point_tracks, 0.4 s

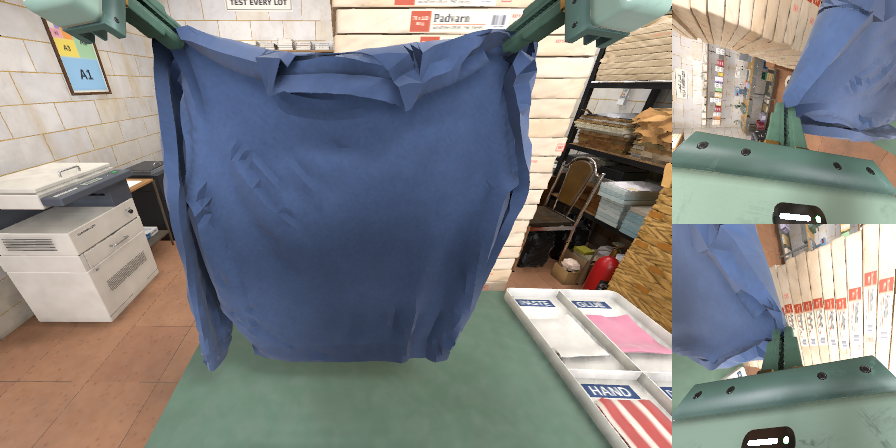R 214 -221 323, -21 -2 98, 0 -100 -2, 3. L -197 -226 324, 21 -2 98, 0 100 2, 3. Base. Head 0 27. Camera 1503, 0 -89 -46
0: (652.1, -68.1, 0.206)
1: (515.9, 45.8, 0.324)
2: (516.2, 25.6, 0.323)
10: (40.6, -72.9, 0.207)
11: (168.9, 42.3, 0.324)
12: (168.7, 22.4, 0.324)
base: (0.000, 0.000, 0.000)
head: (0.002, 0.472)

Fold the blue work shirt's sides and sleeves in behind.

0: (658.8, -67.8, 0.206)
1: (519.9, 45.1, 0.323)
2: (520.2, 26.3, 0.323)
10: (44.7, -75.2, 0.206)
11: (171.6, 40.4, 0.323)
12: (171.4, 22.0, 0.323)
base: (0.000, -0.034, 0.000)
